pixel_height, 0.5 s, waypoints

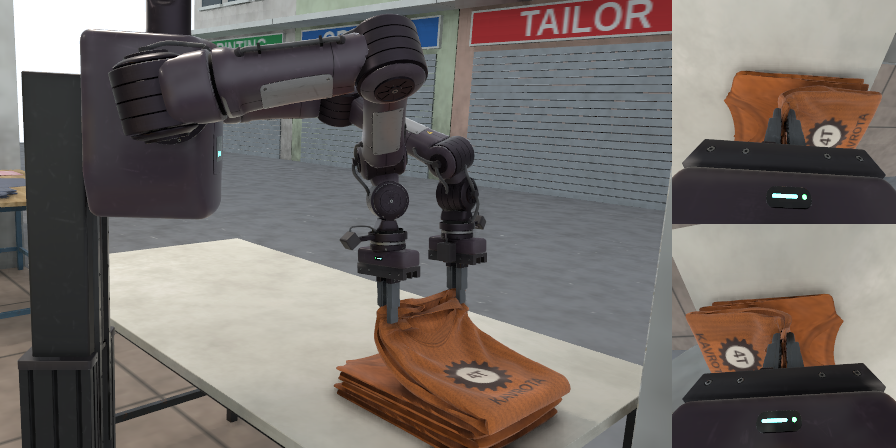R 111 348 1041, 7 99 -8, -67 10 73, 7. L 261 348 1177, 7 100 -7, 67 -10 -73, 7. Base. Camera 524, 1 18 98, 100 -5 0

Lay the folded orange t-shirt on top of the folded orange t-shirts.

R373332133491500491499 L440311136490500491499
